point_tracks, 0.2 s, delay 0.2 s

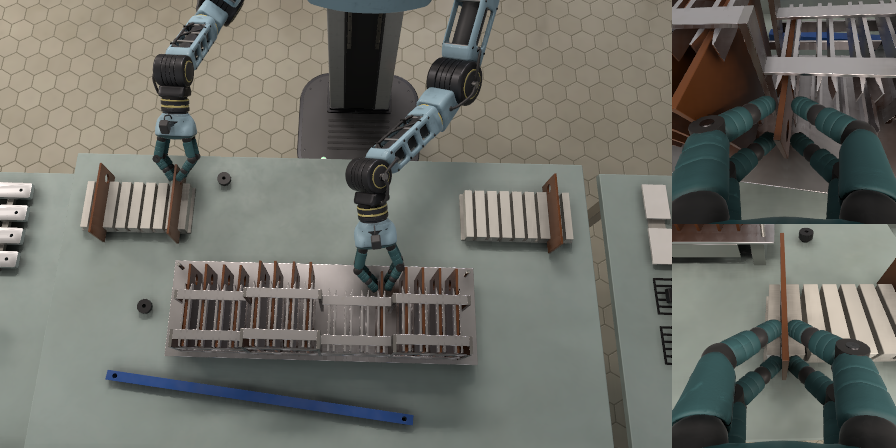R -352 -114 1272, -4 95 29, -100 -5 0, 2, tips 19 -8 131, 19 10 131, -19 9 132, -19 -9 132. L 90 116 1154, 13 95 29, -99 11 8, 12, tips 19 14 130, 19 -15 131, -19 -14 131, -19 14 130. Base. Camera 1243, -1 -31 -95
0: (174.7, 117.6, 1.237)
1: (181.7, 172.2, 1.273)
2: (171.9, 171.8, 1.272)
3: (0.019, -0.008, 0.131)
4: (0.019, 0.010, 0.131)
5: (-0.019, 0.009, 0.132)
6: (-0.019, -0.009, 0.132)
10: (373.3, 224.2, 1.119)
11: (371.8, 281.3, 1.155)
12: (387.6, 279.7, 1.153)
13: (0.019, 0.014, 0.130)
14: (0.019, -0.015, 0.131)
15: (-0.019, -0.014, 0.131)
16: (-0.019, 0.014, 0.130)
base: (0.000, 0.000, 0.000)

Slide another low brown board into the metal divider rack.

0: (173.6, 116.0, 1.230)
1: (180.4, 171.0, 1.265)
2: (171.2, 170.6, 1.265)
3: (0.019, 0.017, 0.115)
4: (0.019, -0.027, 0.104)
5: (-0.019, -0.028, 0.103)
6: (-0.019, 0.028, 0.103)
10: (373.7, 219.1, 1.120)
11: (368.8, 276.7, 1.156)
12: (390.0, 274.7, 1.153)
13: (0.019, 0.018, 0.131)
14: (0.019, -0.021, 0.131)
15: (-0.019, -0.020, 0.130)
16: (-0.019, 0.019, 0.131)
